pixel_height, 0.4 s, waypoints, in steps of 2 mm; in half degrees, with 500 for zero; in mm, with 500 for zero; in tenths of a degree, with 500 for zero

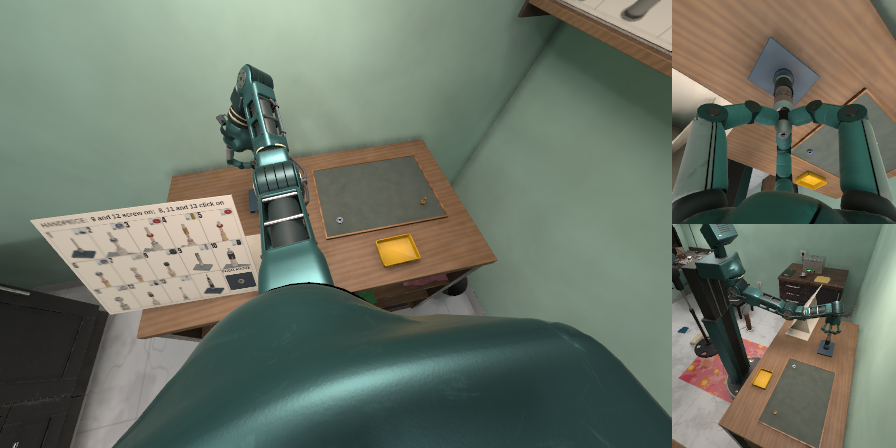R -251 507 515, 0 100 0, 94 0 33, 14, tips 0 -16 135, 13 7 136, -13 8 136. Base. Camera 1493, 0 86 52, 100 0 0

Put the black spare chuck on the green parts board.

R254161502500501500486t500510493i487492489m513492490 B500500500
